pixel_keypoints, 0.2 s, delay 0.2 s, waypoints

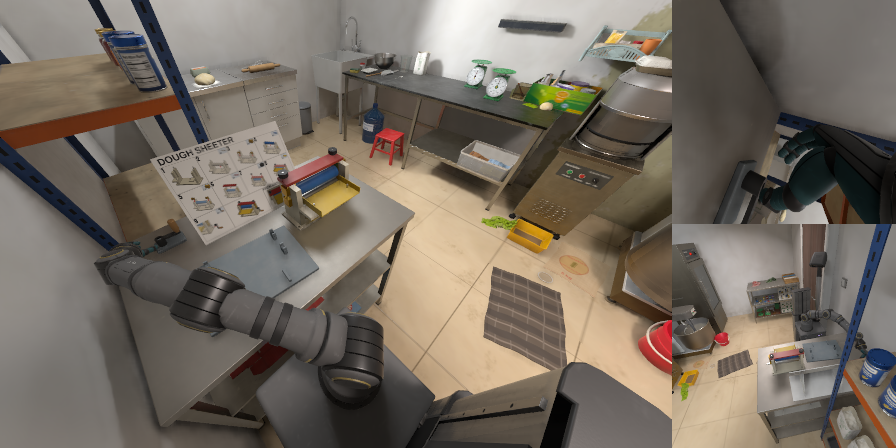R -587 71 690, 3 -16 99, -100 -6 1, 44, tips 13 11 104, 18 67 106, 4 68 105. Base. Head -43 47. Camera 611, 0 -69 -72

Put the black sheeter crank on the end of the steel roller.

R274548519324532516301530516t500499500i500501500m500500500 B500500501 E500500
